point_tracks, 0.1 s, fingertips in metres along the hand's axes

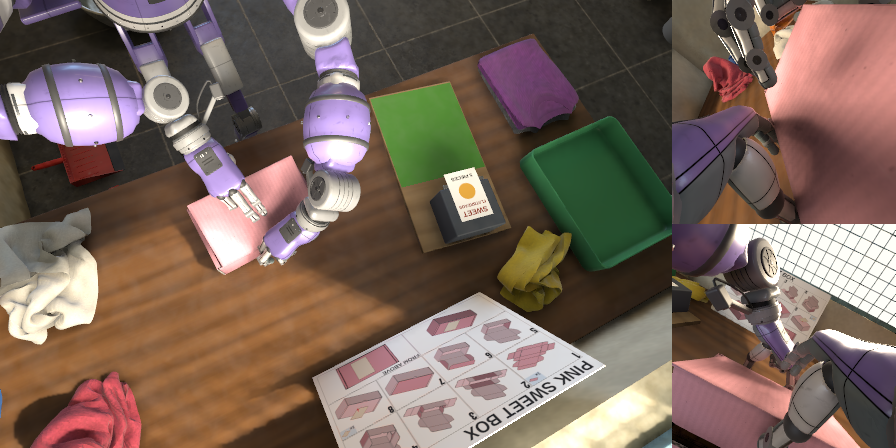R -173 -55 737, 22 41 88, 52 72 -47, 81, tips 15 -1 124, 24 94 125, 6 94 125, -10 40 66. L -108 48 807, -5 33 94, 84 -50 22, 70, tips 15 -4 124, 24 -89 125, 6 -89 126, -10 -40 66. Base. Camera 843, 8 -27 -96
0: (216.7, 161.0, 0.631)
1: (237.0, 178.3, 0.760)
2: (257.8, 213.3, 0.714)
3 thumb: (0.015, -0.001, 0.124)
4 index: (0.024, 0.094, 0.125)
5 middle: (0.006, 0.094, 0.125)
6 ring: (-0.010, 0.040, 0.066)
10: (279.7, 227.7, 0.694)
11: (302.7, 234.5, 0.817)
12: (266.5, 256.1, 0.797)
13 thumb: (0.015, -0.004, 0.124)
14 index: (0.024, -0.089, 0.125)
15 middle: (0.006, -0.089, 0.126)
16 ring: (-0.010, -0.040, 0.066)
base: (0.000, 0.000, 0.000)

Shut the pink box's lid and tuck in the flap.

0: (217.3, 163.9, 0.632)
1: (239.2, 183.6, 0.757)
2: (256.7, 213.5, 0.717)
3 thumb: (0.013, 0.011, 0.126)
5 middle: (0.006, 0.095, 0.125)
10: (279.4, 227.4, 0.695)
11: (302.5, 234.6, 0.817)
12: (266.1, 255.8, 0.798)
14 index: (0.025, -0.089, 0.125)
16 ring: (-0.010, -0.041, 0.065)
